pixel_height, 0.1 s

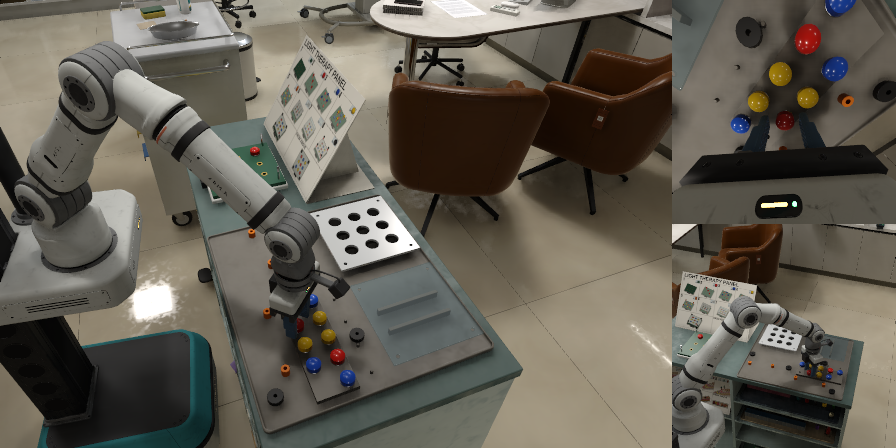R -63 746 560, 0 100 0, -39 0 -92, 42. Base. Camera 781, 1 66 75, 100 -1 0

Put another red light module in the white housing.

R297322032
